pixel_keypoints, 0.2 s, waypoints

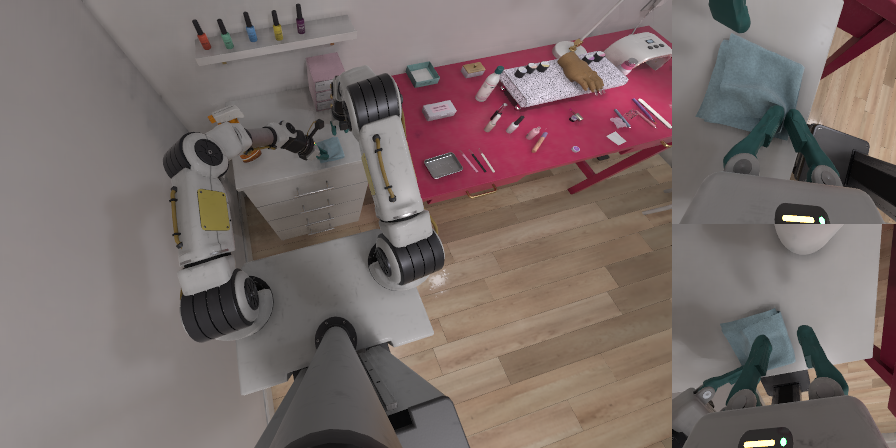R 16 -351 833, -4 20 98, 97 -24 9, 30. L -44 -259 840, 60 7 79, 38 85 -37, 2. Camera 722, 0 -36 -93

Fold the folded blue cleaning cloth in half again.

R505324500497360500510356500 L463378505488400501485391507
